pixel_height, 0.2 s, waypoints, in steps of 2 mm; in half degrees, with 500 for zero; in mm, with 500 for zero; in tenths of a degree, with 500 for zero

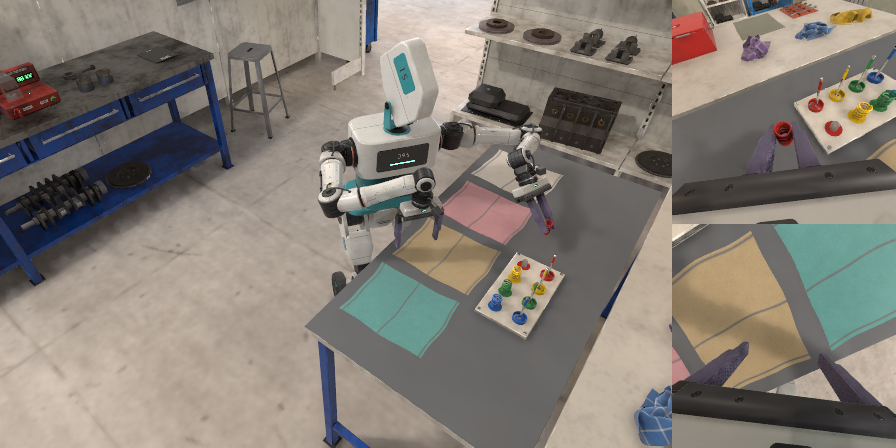R 253 1131 1150, 0 100 0, -97 0 -26, 128. L 706 1104 1172, 38 68 -63, -86 0 -52, 28. Base. Camera 2052, -2 67 74, 100 2 0

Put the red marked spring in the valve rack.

R415239461 L540234474500511500492 B500500500
